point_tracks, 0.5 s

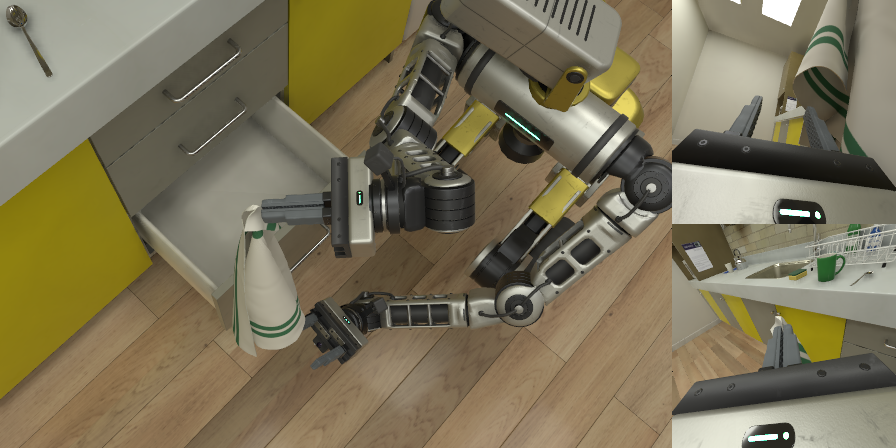R -76 -15 832, -99 5 10, -1 -92 39, 2. L -51 208 1182, -54 17 -83, -64 -72 27, 59. Camera 1765, 6 -39 -92
0: (371.8, 205.0, 0.821)
1: (271.3, 218.4, 0.828)
2: (271.8, 201.8, 0.837)
10: (342.1, 325.1, 1.281)
11: (290.4, 327.7, 1.192)
12: (319.3, 363.6, 1.171)

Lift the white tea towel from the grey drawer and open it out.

0: (371.6, 205.1, 0.821)
1: (271.2, 217.8, 0.829)
2: (271.7, 202.5, 0.836)
10: (328.9, 325.2, 1.260)
11: (275.1, 328.1, 1.171)
12: (304.2, 364.5, 1.150)
